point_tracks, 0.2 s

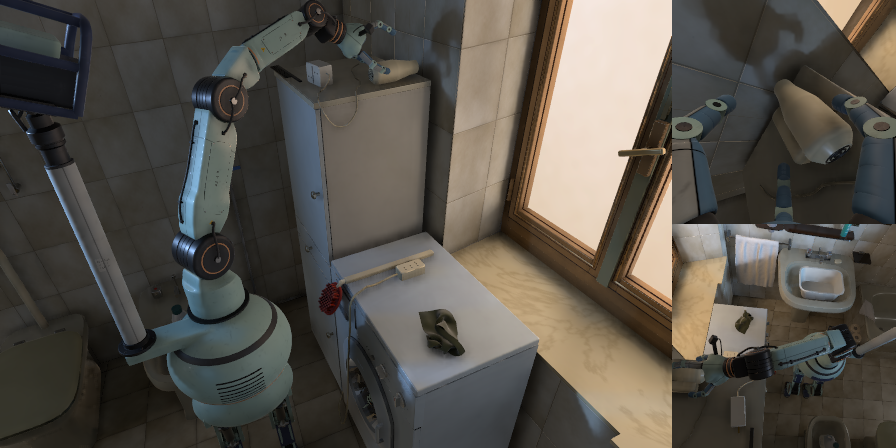R 135 -506 1279, 82 16 55, -41 83 37, 118, tips 0 -67 147, 58 33 146, -58 33 147. Camera 940, -6 -82 -56
0: (348.0, 37.5, 1.213)
1: (391.0, 30.2, 1.253)
2: (370.2, 75.7, 1.305)
3: (0.000, -0.067, 0.147)
4: (0.058, 0.033, 0.146)
5: (-0.058, 0.033, 0.147)

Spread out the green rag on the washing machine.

0: (343.2, 30.8, 1.183)
1: (387.3, 24.9, 1.225)
2: (365.1, 70.9, 1.276)
3: (0.000, -0.066, 0.147)
5: (-0.058, 0.033, 0.146)
